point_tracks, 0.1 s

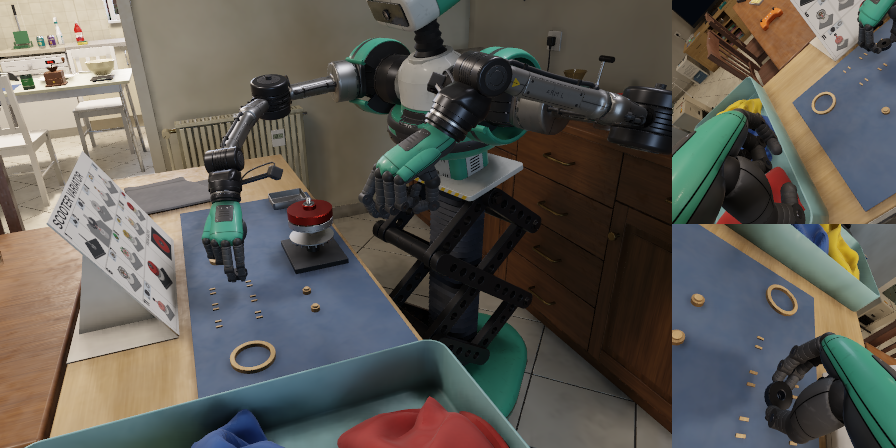R -193 92 1021, 6 90 43, 4 42 -90, 24, tips 15 27 124, 24 66 125, 6 67 125, -10 41 58, -22 40 53. L 94 -8 736, 6 90 43, 97 -15 17, 20, tips 17 -22 106, 17 -71 108, 6 -44 74, -10 -40 66, -21 -39 59. Base. Camera 572, -6 -90 -43
0: (229.0, 214.4, 0.970)
1: (239.6, 263.8, 1.041)
2: (236.7, 275.0, 1.001)
3: (0.015, 0.027, 0.124)
4: (0.024, 0.066, 0.125)
5: (0.006, 0.067, 0.125)
6: (-0.010, 0.041, 0.058)
7: (-0.022, 0.040, 0.053)
10: (399.9, 136.2, 0.685)
11: (414.0, 215.6, 0.739)
12: (387.5, 219.8, 0.732)
13: (0.017, -0.022, 0.106)
14: (0.017, -0.071, 0.108)
15: (0.006, -0.044, 0.074)
16: (-0.010, -0.040, 0.066)
17: (-0.021, -0.039, 0.059)
base: (0.000, 0.000, 0.000)

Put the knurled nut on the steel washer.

0: (239.8, 200.4, 0.978)
1: (246.8, 252.4, 1.041)
2: (250.4, 258.5, 1.017)
3: (0.015, 0.035, 0.123)
4: (0.023, 0.062, 0.124)
5: (0.006, 0.062, 0.124)
6: (-0.010, 0.041, 0.057)
7: (-0.021, 0.041, 0.051)
10: (399.8, 136.2, 0.685)
11: (413.9, 215.6, 0.739)
12: (387.5, 219.8, 0.732)
15: (0.006, -0.043, 0.073)
